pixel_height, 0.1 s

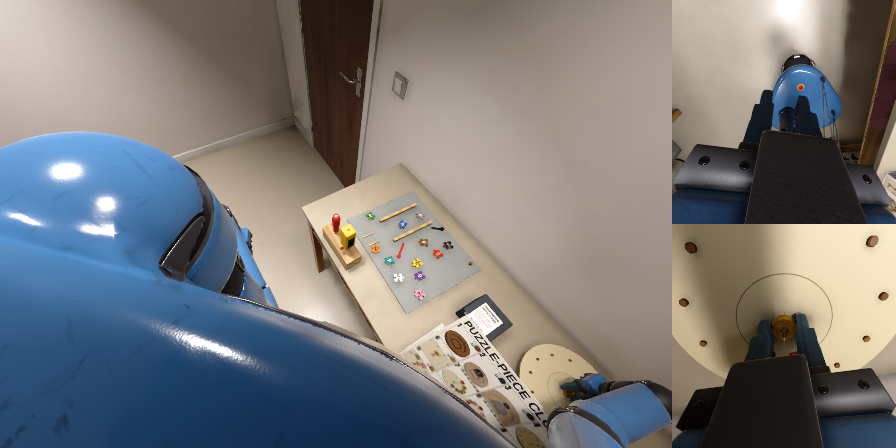R 713 889 -56, 0 100 0, -38 0 93, 27. L -306 743 337, 0 100 0, 99 0 15, 26. Base. Camera 938, 0 85 52, 100 0 0

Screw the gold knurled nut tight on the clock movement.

R571393048500500501514 L244253196 B500500500
